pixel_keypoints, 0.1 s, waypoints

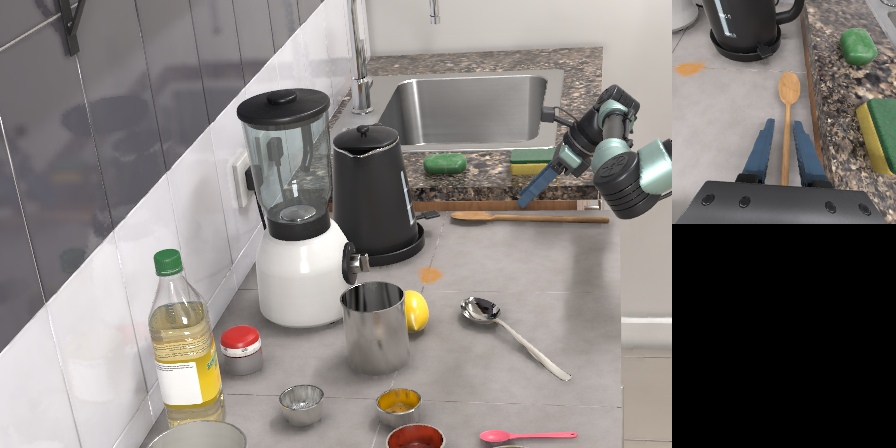R 354 -51 2092, -58 64 51, 28 -42 86, 27. Camera 906, -11 -91 -41

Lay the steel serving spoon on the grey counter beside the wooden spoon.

R732390468684462471690446471
